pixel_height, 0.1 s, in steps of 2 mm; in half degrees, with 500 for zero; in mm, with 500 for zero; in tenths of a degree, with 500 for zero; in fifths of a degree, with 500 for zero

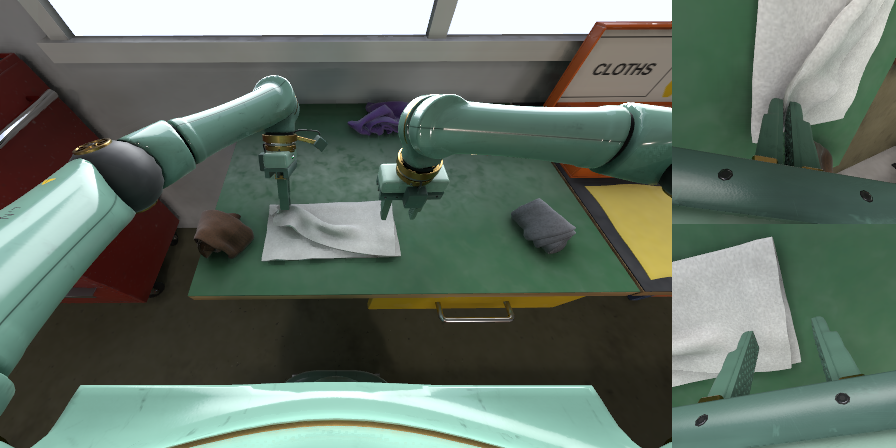R 131 416 295, -1 100 1, 100 1 3, 50. L -117 448 344, -1 85 -53, -2 -53 -85, 4. Base. Head 0 57. Camera 1279, 0 84 54, 100 0 0

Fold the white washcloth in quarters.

R397212432 L284204415498500500498 E501500
